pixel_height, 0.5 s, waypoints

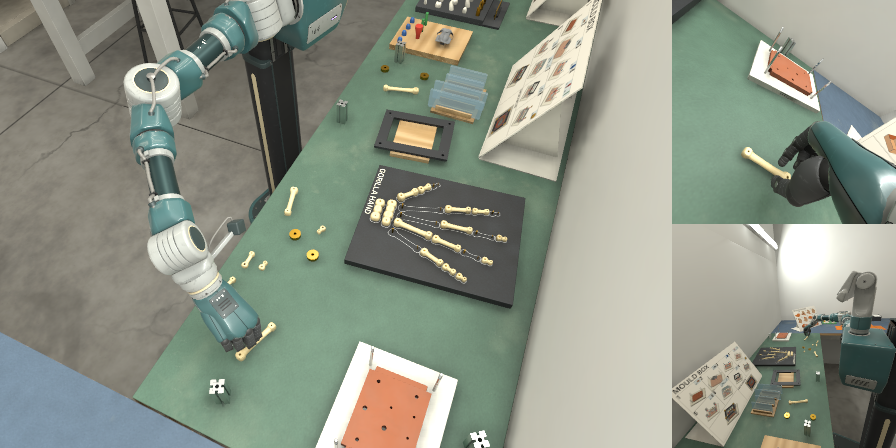R -174 832 370, -1 100 0, 73 1 -68, 5, tips 15 33 124, 16 61 125, 7 44 74, -10 40 66, -22 39 60. Base. Camera 877, -1 80 60, 100 1 0

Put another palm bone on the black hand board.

R255339019500500500505t500496500i499503500m500500499r500500500l501500499 B500500500
